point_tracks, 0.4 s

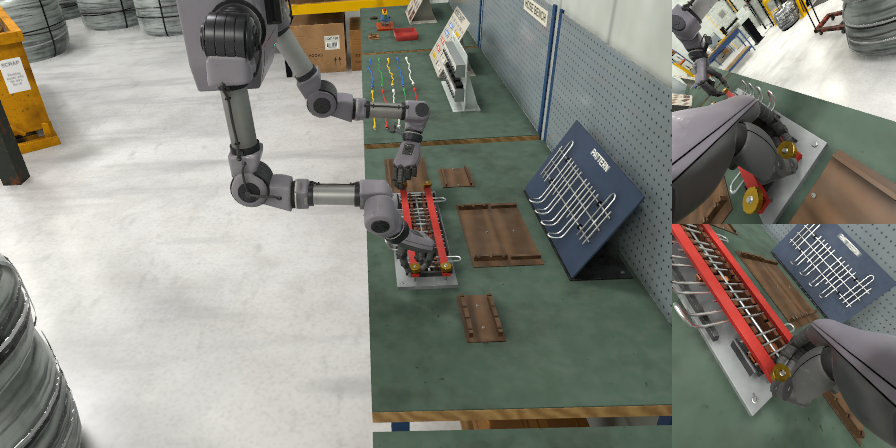R 205 110 1500, 6 85 53, 91 -27 32, 22, tips 16 29 124, 22 67 125, 5 66 124, -12 41 57, -27 38 53. L 219 -135 1896, 8 85 52, 43 -50 75, 23, tips 15 -28 124, 22 -65 125, 5 -65 125, -12 -41 58, -27 -39 53. Base. Camera 955, -7 -85 -52
0: (413.9, 226.5, 1.437)
1: (406.4, 267.6, 1.493)
2: (420.5, 262.9, 1.507)
3: (0.016, 0.029, 0.124)
4: (0.022, 0.067, 0.125)
5: (0.005, 0.066, 0.124)
6: (-0.012, 0.041, 0.057)
7: (-0.027, 0.038, 0.053)
10: (400.7, 148.9, 1.833)
11: (403.5, 179.4, 1.912)
12: (399.1, 185.1, 1.880)
13: (0.015, -0.028, 0.124)
14: (0.022, -0.065, 0.125)
15: (0.005, -0.065, 0.125)
16: (-0.012, -0.041, 0.058)
17: (-0.027, -0.039, 0.053)
base: (0.000, 0.000, 0.000)

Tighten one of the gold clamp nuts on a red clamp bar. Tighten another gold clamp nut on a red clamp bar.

0: (414.0, 225.8, 1.435)
1: (405.8, 266.1, 1.496)
2: (422.1, 263.3, 1.501)
3: (0.016, 0.028, 0.124)
4: (0.022, 0.068, 0.125)
5: (0.005, 0.067, 0.124)
6: (-0.011, 0.041, 0.057)
7: (-0.027, 0.038, 0.054)
10: (401.5, 148.4, 1.830)
11: (405.4, 179.1, 1.907)
12: (398.0, 184.4, 1.880)
13: (0.015, -0.027, 0.124)
14: (0.022, -0.066, 0.125)
15: (0.005, -0.066, 0.125)
16: (-0.012, -0.040, 0.059)
17: (-0.027, -0.039, 0.052)
